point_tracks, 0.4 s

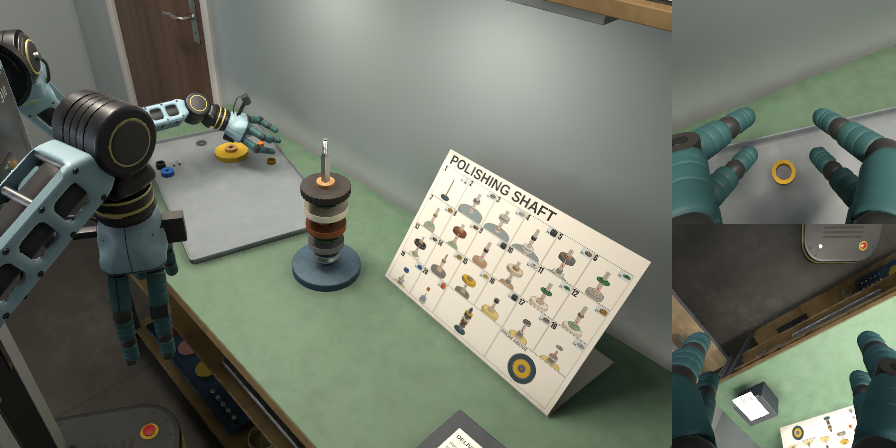R -210 93 637, 0 80 60, -20 -59 78, 112, tips 19 -66 131, 19 66 131, -19 66 131, -19 -66 131. L -176 -231 1527, 85 30 43, 19 59 -79, 44, tips 19 30 131, 19 -30 131, -19 -31 131, -19 30 131. Base. Camera 812, 0 -80 -60
0: (128.6, 220.6, 0.565)
1: (147.9, 348.7, 0.585)
2: (154.6, 267.0, 0.688)
3: (0.019, -0.066, 0.131)
4: (0.019, 0.066, 0.131)
5: (-0.019, 0.066, 0.131)
6: (-0.019, -0.066, 0.131)
10: (230.0, 122.3, 1.475)
11: (271.9, 144.5, 1.501)
12: (269.7, 133.5, 1.552)
13: (0.019, 0.030, 0.131)
14: (0.019, -0.030, 0.131)
15: (-0.019, -0.031, 0.131)
16: (-0.019, 0.030, 0.131)
base: (0.000, 0.000, 0.000)

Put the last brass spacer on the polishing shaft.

0: (128.9, 220.7, 0.565)
1: (148.1, 348.8, 0.585)
2: (154.8, 267.1, 0.688)
10: (231.4, 136.6, 1.499)
11: (272.5, 157.5, 1.528)
12: (270.4, 147.5, 1.573)
13: (0.019, 0.027, 0.131)
14: (0.019, -0.028, 0.131)
15: (-0.019, -0.027, 0.131)
16: (-0.019, 0.028, 0.131)
